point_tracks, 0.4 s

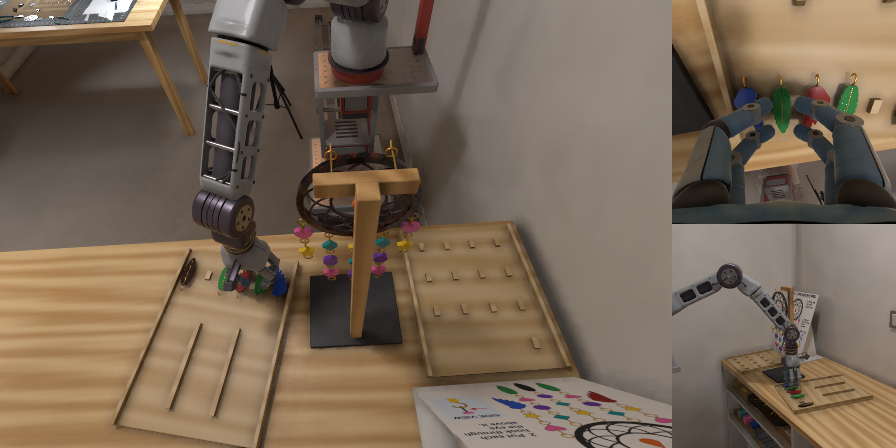R -181 119 765, 2 56 83, -99 -10 10, 23, tips 18 -20 146, 18 20 147, -18 19 147, -18 -19 147. Base. Camera 1551, -2 -56 -83
0: (243.0, 249.0, 0.665)
1: (265.3, 276.0, 0.763)
2: (247.0, 273.7, 0.767)
3: (0.018, -0.020, 0.146)
4: (0.018, 0.020, 0.147)
5: (-0.018, 0.019, 0.147)
6: (-0.018, -0.019, 0.147)
base: (0.000, 0.000, 0.000)

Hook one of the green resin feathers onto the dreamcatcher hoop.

0: (245.0, 251.6, 0.674)
1: (266.6, 278.1, 0.771)
2: (248.6, 275.8, 0.775)
3: (0.018, -0.020, 0.147)
4: (0.018, 0.019, 0.147)
5: (-0.018, 0.020, 0.147)
